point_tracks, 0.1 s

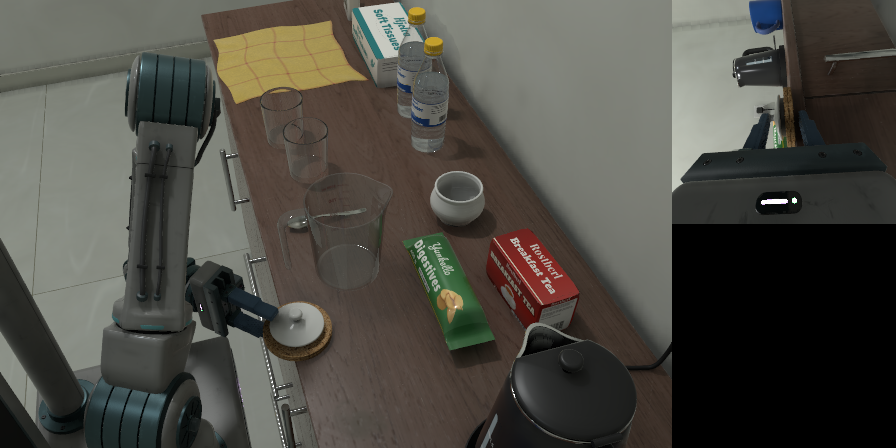R -96 144 988, 87 32 -38, 4 72 70, 42. Camera 1621, -4 -72 -70
0: (203.2, 292.2, 1.034)
1: (266.6, 308.8, 0.967)
2: (271.1, 335.0, 1.009)

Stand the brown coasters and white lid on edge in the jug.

0: (204.4, 293.3, 1.032)
1: (268.2, 310.8, 0.966)
2: (272.4, 335.3, 1.007)
